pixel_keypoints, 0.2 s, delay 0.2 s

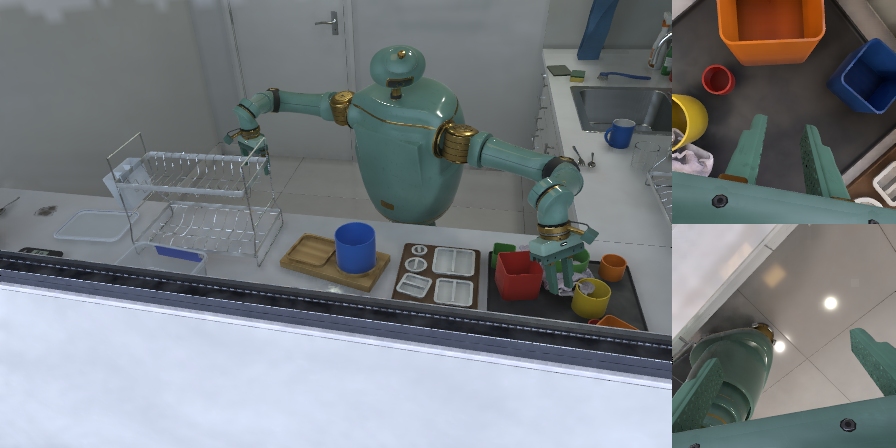R -284 -207 1835, 7 82 57, -71 -36 60, 110. L 514 140 1167, 22 94 26, -92 29 -26, 30. Base. Camera 994, -7 -82 -57

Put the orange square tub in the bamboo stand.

R415367500 L756538470758620464773605470 B500500500
